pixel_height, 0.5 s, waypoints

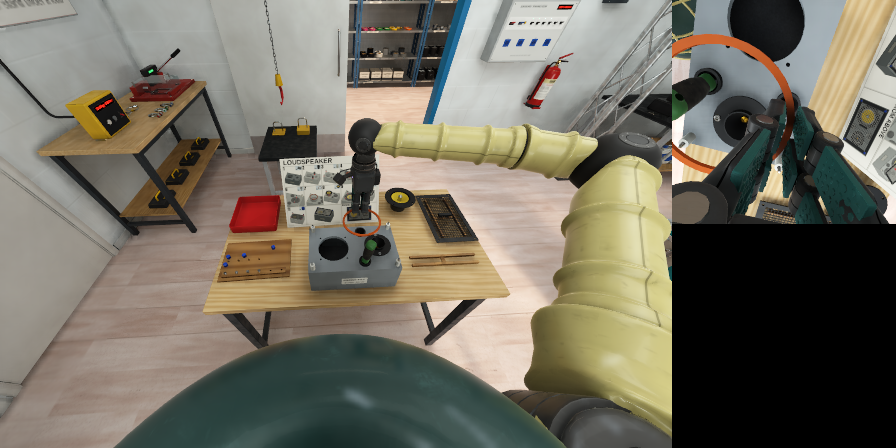R 77 498 525, 1 100 -1, -6 1 100, 10. Base. Head -5 48. Camera 775, 0 74 67, 100 0 0

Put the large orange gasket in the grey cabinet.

R335222200500500501490 B500500500 E500500
